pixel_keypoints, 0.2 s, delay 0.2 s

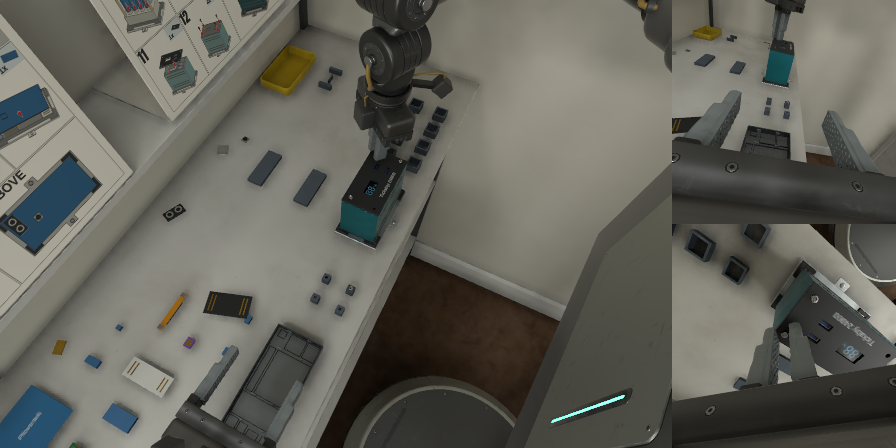R 71 -130 801, -3 50 86, 37 81 -45, 12. L -93 188 586, 45 -68 58, 89 40 -22, 84. Base. Camera 1585, 2 -51 -86

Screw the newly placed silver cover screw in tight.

R550309500538380497543392504 L368858500 B500500500
